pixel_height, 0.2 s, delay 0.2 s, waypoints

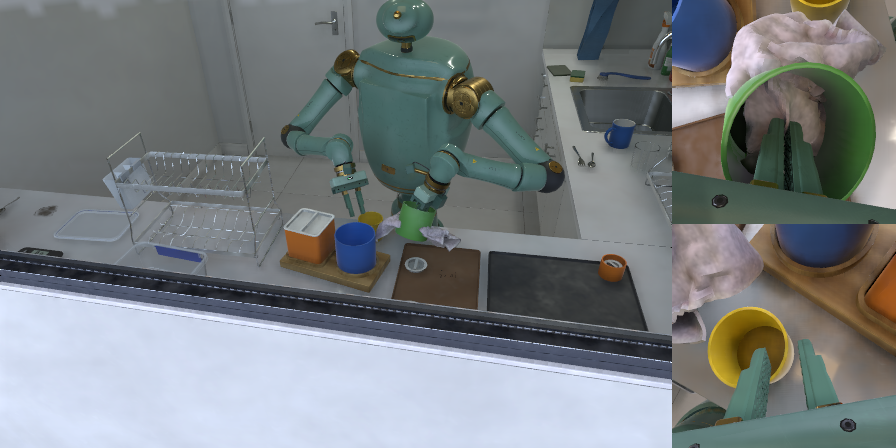R 2 901 1347, 21 82 -54, -93 0 -36, 26. L 174 858 1224, -37 93 7, 67 21 72, 3. Base. Camera 994, -4 57 82, 100 7 0

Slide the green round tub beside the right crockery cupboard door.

R356210094500500501500 L416218137499499500497 B500500500
